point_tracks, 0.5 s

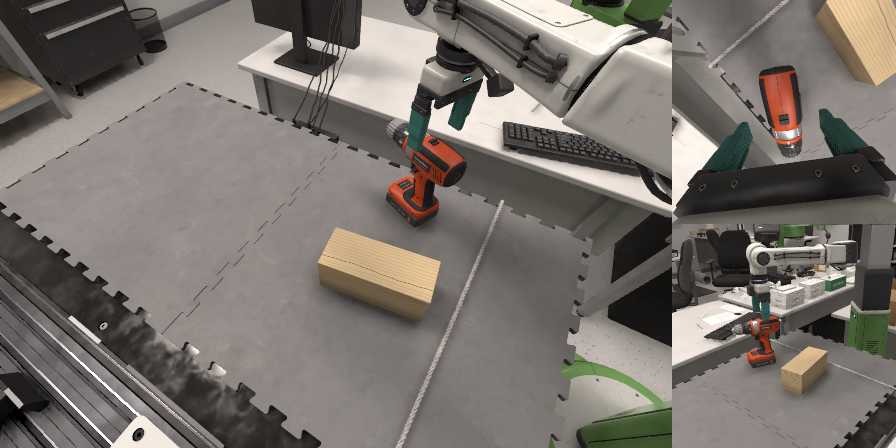R 178 -164 572, 0 60 80, -82 46 -35, 94. Camera 574, 0 -60 -80
0: (455.5, 62.7, 0.476)
1: (457.3, 119.3, 0.591)
2: (411.7, 142.3, 0.552)

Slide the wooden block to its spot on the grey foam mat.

0: (460.3, 47.1, 0.458)
1: (461.2, 108.5, 0.573)
2: (414.4, 131.6, 0.533)
